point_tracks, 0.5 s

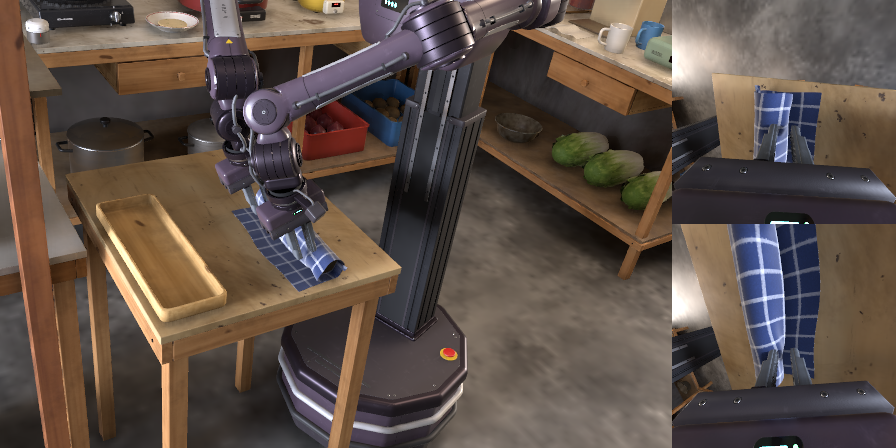R -145 -39 1387, 18 72 68, -84 47 -28, 18. L -58 43 1275, 18 71 68, -84 47 -28, 18. Camera 774, 12 -84 -54
0: (244.3, 155.3, 1.306)
1: (269.0, 198.7, 1.393)
2: (252.1, 207.7, 1.382)
10: (288.1, 197.7, 1.194)
11: (293.8, 252.2, 1.270)
12: (311.8, 242.0, 1.280)

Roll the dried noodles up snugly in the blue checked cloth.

0: (244.4, 155.7, 1.307)
1: (269.0, 199.1, 1.393)
2: (252.1, 208.1, 1.383)
10: (290.6, 193.2, 1.191)
11: (295.1, 248.6, 1.266)
12: (313.3, 238.7, 1.277)
